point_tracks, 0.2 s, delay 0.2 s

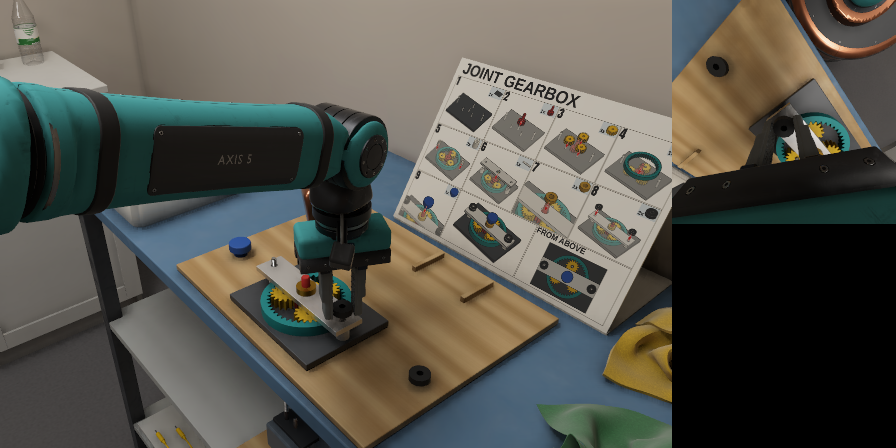R 8 105 831, 1 86 51, -98 12 -19, 27. Camera 591, -1 -86 -51
0: (341.0, 225.0, 0.770)
1: (358.8, 302.3, 0.836)
2: (323.3, 307.5, 0.827)

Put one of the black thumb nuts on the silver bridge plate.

0: (341.1, 227.9, 0.772)
1: (355.3, 305.4, 0.837)
2: (327.2, 309.5, 0.830)
